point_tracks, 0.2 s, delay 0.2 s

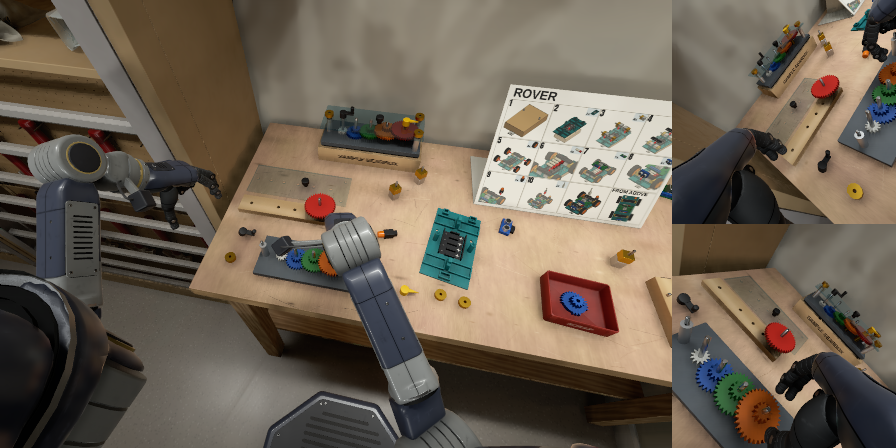R 0 57 674, 0 57 82, -5 -82 57, 38, tips 15 21 124, 24 73 125, 6 74 125, -10 40 66, -21 39 59. L -293 -35 660, 0 57 82, -60 65 -46, 90, tips 15 6 124, 24 -99 125, 7 -99 125, -10 -40 66, -21 -39 59. Base. Head 12 55. Camera 685, 0 -57 -82
0: (335.0, 216.4, 0.576)
1: (335.5, 261.7, 0.658)
2: (334.2, 238.1, 0.691)
3: (0.015, 0.021, 0.124)
4: (0.024, 0.073, 0.125)
5: (0.006, 0.074, 0.125)
6: (-0.010, 0.040, 0.066)
7: (-0.021, 0.039, 0.059)
10: (169.6, 164.6, 0.561)
11: (172.0, 223.5, 0.635)
12: (214.7, 190.2, 0.685)
13: (0.015, 0.006, 0.124)
14: (0.024, -0.099, 0.125)
15: (0.007, -0.099, 0.125)
16: (-0.010, -0.040, 0.066)
17: (-0.021, -0.039, 0.059)
base: (0.000, 0.000, 0.000)
head: (0.209, 0.961)

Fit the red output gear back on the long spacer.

0: (362.7, 214.6, 0.550)
1: (360.3, 262.0, 0.632)
2: (356.5, 237.4, 0.665)
4: (0.023, 0.073, 0.125)
10: (169.7, 164.6, 0.561)
11: (172.0, 223.5, 0.634)
12: (214.7, 190.2, 0.685)
13: (0.015, 0.005, 0.124)
14: (0.024, -0.100, 0.125)
15: (0.007, -0.100, 0.125)
17: (-0.022, -0.039, 0.059)
head: (0.208, 0.959)
